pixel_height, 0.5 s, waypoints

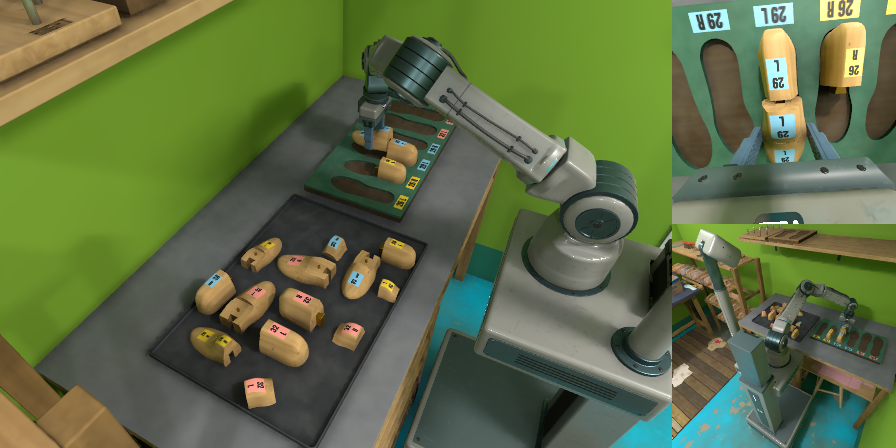R 103 735 1071, 1 100 -1, -45 0 -89, 62. Base. Camera 802, 0 71 71, 100 0 0

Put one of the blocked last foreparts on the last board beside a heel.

R374140058500500499496 B500500500
